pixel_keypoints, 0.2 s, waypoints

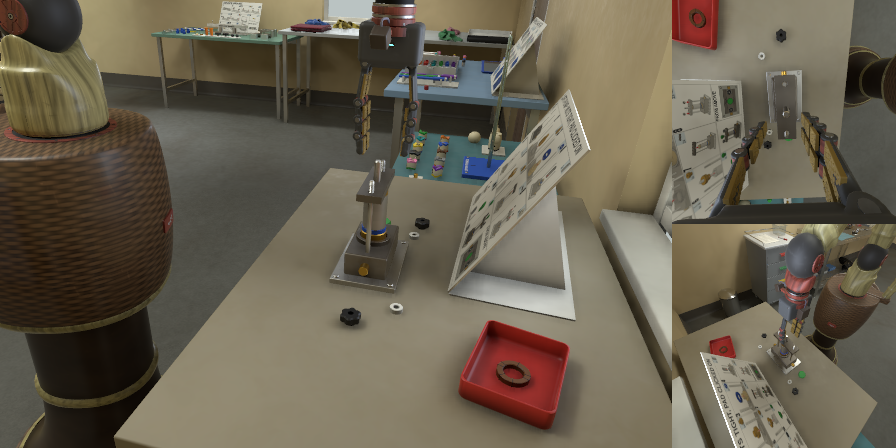R 78 -134 819, -3 89 45, -97 -14 22, 55. Base. Camera 1263, 3 -90 -44

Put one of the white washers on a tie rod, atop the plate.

R566258548576370548543365542 B501499500
